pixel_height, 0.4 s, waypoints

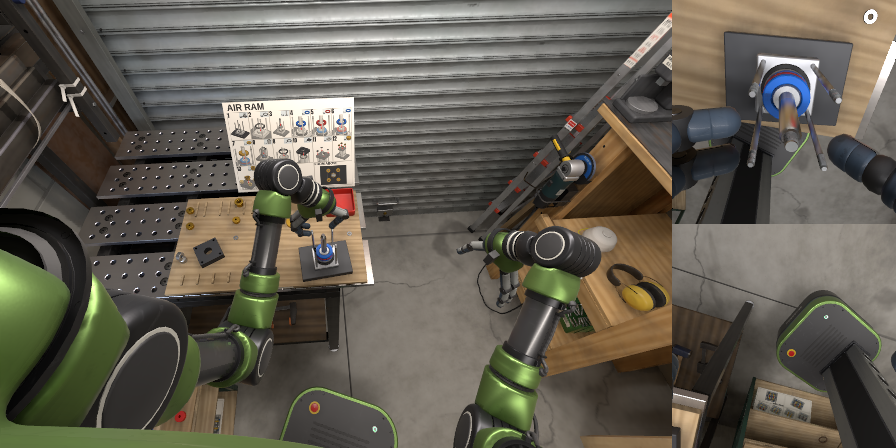R 350 678 311, 0 100 0, 47 0 -88, 126, tips 0 -75 146, 12 74 147, -12 74 147. L -43 682 440, 2 100 2, 98 -2 18, 46, tips 0 32 130, 12 -31 131, -12 -31 131. Base. Camera 859, 0 83 56, 100 0 0

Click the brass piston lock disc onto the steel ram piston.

R481273181500500500500i500500500m500500500 L293210105498511502499t500500500i500499500m500500500 B500500500
